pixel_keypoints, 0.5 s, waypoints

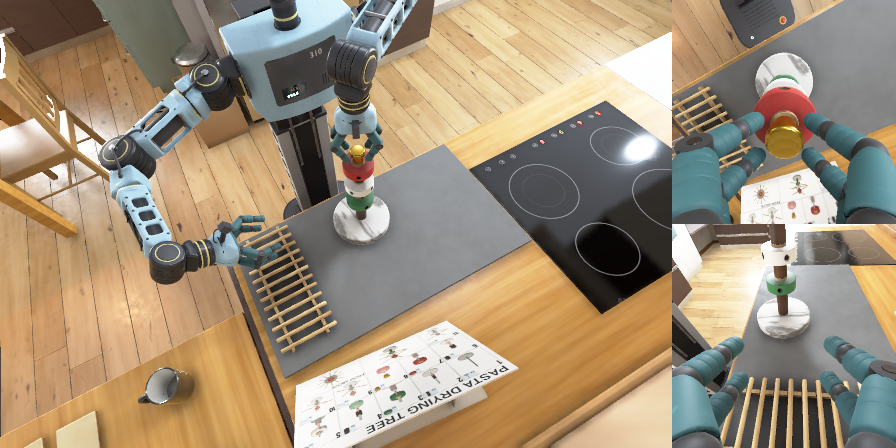R -169 32 820, 77 -21 60, 52 75 -41, 68, tips 19 -42 131, 19 42 131, -19 42 131, -19 -42 131. L 48 -166 769, 9 47 88, 100 -5 -8, 33, tips 18 25 131, 19 -25 131, -19 -25 131, -19 25 131. Base. Camera 939, -9 -47 -88

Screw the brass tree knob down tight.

R381537500420496502438542498t500500500i500500500m500500500r500500500 L518329500525384507514394493t500488500i500511500m500512500r500488500 B500500500
